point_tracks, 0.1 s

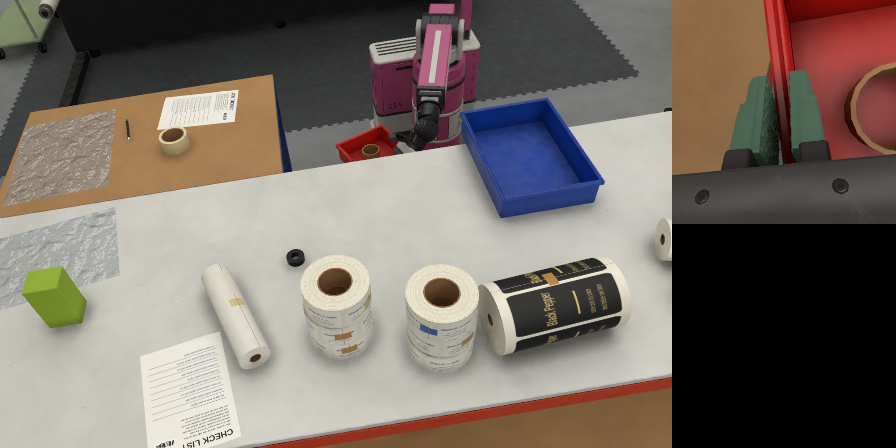R 213 -196 2123, -59 76 28, -49 -61 62, 12. Camera 1772, -10 -68 -73
0: (414.3, 142.9, 2.089)
1: (396.0, 171.6, 2.113)
2: (391.2, 166.7, 2.133)

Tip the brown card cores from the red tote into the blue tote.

0: (410.9, 130.6, 2.053)
1: (390.6, 158.3, 2.082)
2: (387.7, 155.1, 2.095)
